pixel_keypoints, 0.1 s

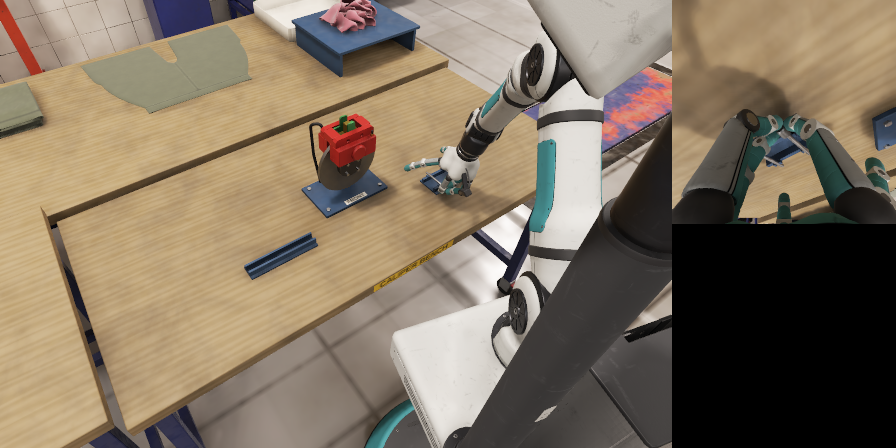R 306 -106 1256, -15 48 86, -56 -76 33, 151, tips 0 -16 146, 12 -3 150, 69 94 130, -69 95 130, -13 -4 150. Base. Camera 892, -2 -67 -74

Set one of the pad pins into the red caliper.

R625397491629473490589402493t500500500i489501495m500500500r500500500l511501495 B500500500
